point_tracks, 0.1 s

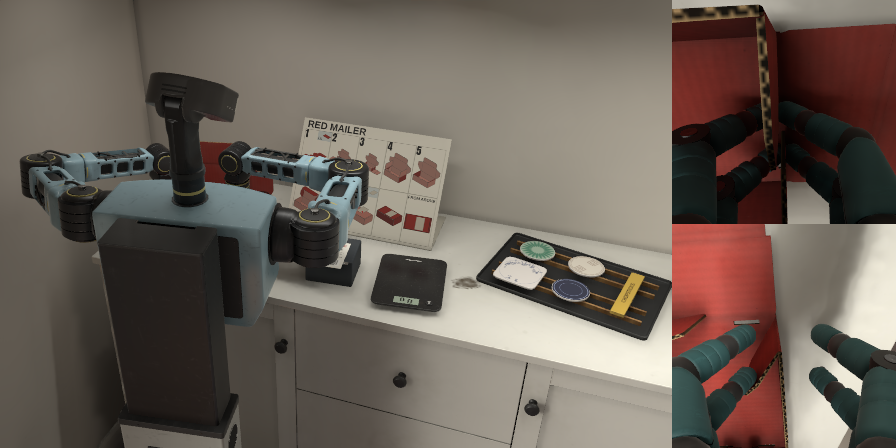R -246 29 1870, -2 86 51, -14 51 -85, 38, tips 19 -27 131, 19 27 131, -19 28 131, -19 -30 131. L -455 20 1978, -1 85 53, -99 -10 13, 0, tips 19 1 128, 19 -12 127, -19 -6 130, -19 6 130. Base. Camera 1056, 1 -86 -51
0: (237.3, 193.6, 1.808)
1: (242.5, 228.6, 1.895)
2: (236.7, 240.3, 1.845)
3: (0.019, -0.027, 0.131)
4: (0.019, 0.027, 0.131)
5: (-0.019, 0.028, 0.131)
6: (-0.019, -0.030, 0.131)
10: (163.6, 192.0, 1.915)
11: (165.0, 229.8, 1.980)
12: (172.0, 230.6, 1.977)
13: (0.019, 0.001, 0.128)
14: (0.019, -0.012, 0.127)
15: (-0.019, -0.006, 0.130)
16: (-0.019, 0.006, 0.130)
base: (0.000, 0.000, 0.000)

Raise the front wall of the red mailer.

0: (240.7, 182.3, 1.799)
1: (246.1, 218.5, 1.884)
2: (238.6, 229.7, 1.834)
3: (0.019, -0.028, 0.131)
4: (0.019, 0.028, 0.131)
5: (-0.019, 0.029, 0.130)
10: (163.6, 194.7, 1.920)
11: (164.6, 232.7, 1.984)
12: (171.6, 233.4, 1.981)
13: (0.019, -0.011, 0.121)
14: (0.019, 0.002, 0.121)
15: (-0.019, 0.023, 0.110)
16: (-0.019, -0.024, 0.110)
